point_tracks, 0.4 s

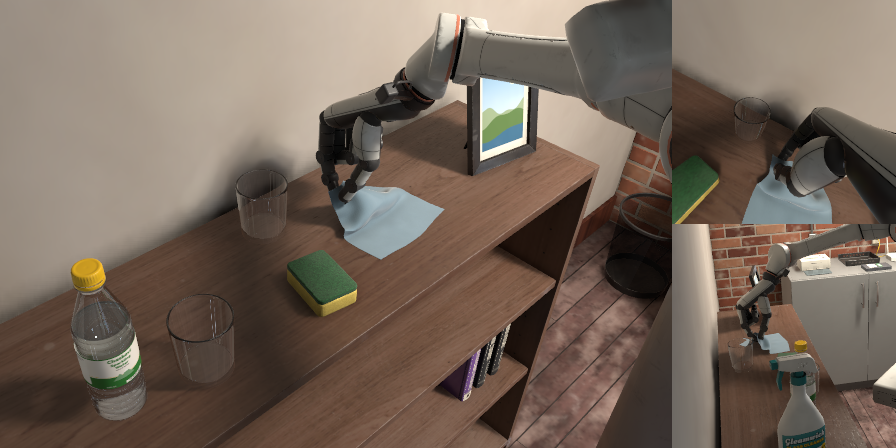R 9 -53 1064, -16 89 44, -71 -41 57, 0, tips 22 57 174, 24 77 175, 9 64 89, -14 61 79, -31 60 72. Camera 1631, 3 -79 -62
0: (353.4, 116.9, 1.012)
1: (345.0, 191.8, 1.058)
2: (335.9, 187.0, 1.070)
3: (0.022, 0.057, 0.174)
4: (0.024, 0.077, 0.175)
5: (0.009, 0.064, 0.089)
6: (-0.014, 0.061, 0.079)
7: (-0.031, 0.060, 0.072)

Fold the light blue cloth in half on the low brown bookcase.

0: (361.4, 118.4, 1.032)
1: (344.0, 193.3, 1.063)
2: (334.9, 188.5, 1.075)
3: (0.023, 0.063, 0.171)
4: (0.025, 0.071, 0.173)
6: (-0.014, 0.061, 0.080)
7: (-0.030, 0.059, 0.073)
